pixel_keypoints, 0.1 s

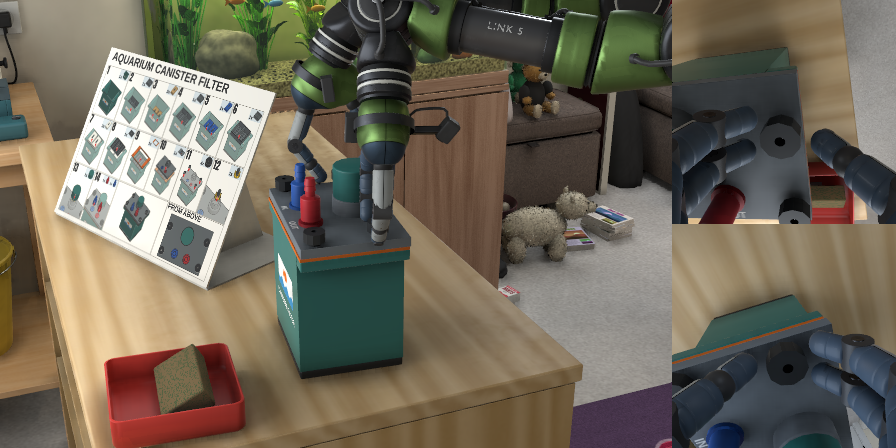R 4 -73 1314, 14 92 36, 99 -15 1, 33, tips 0 -26 145, 12 24 146, -12 25 147. L 48 -4 1156, -3 86 50, 2 50 -86, 34, tips 0 26 145, 12 -25 147, -12 -25 146. Base. Camera 672, -2 -92 -40

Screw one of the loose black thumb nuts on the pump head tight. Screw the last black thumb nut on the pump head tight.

R489284500487420500516414499t500510501i500491501m500494500 L546352500542505506540481495t500490500i500505500m500510500 B500500500
